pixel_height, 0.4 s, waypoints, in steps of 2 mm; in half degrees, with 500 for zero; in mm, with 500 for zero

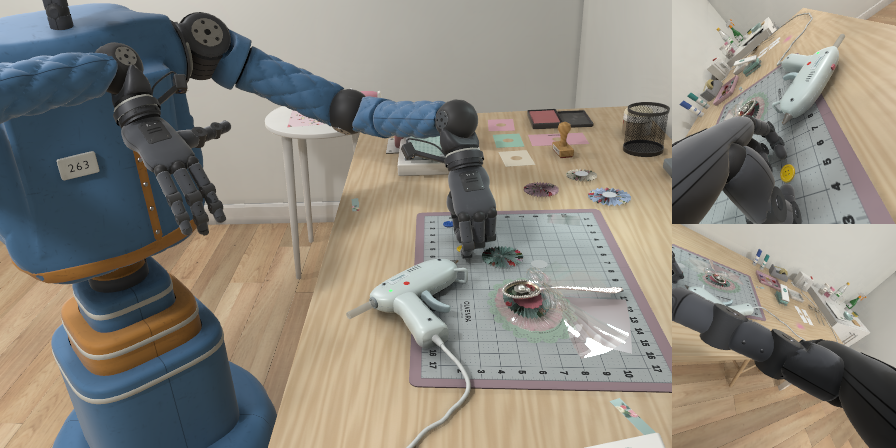R -255 381 834, 0 100 0, 61 0 -79, 96, tips 124 1 32, 32 128 111, 6 124 121, -21 133 108. L 173 552 945, 0 100 1, -13 0 99, 18, tips 17 -22 108, 26 -70 109, 6 -44 75, -13 -40 67. Camera 1316, -4 46 89, 100 9 0

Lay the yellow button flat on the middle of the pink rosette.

R185207467500500500500t500499499i500500500m500499501r500500500 L465252378500500500501t500500500i500500500m500500500r500500501
